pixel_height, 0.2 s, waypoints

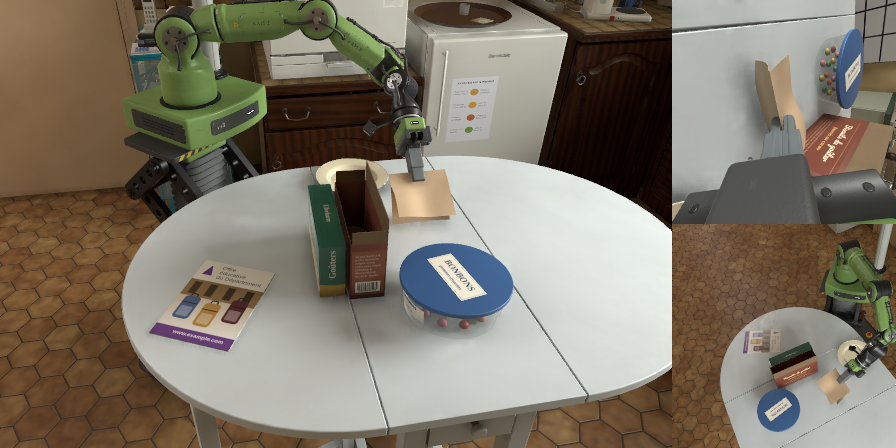R 180 597 1055, 13 64 -75, 12 -77 -63, 2. Camera 690, 0 57 82, 100 0 0

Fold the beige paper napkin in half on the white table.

R417177090498500500499
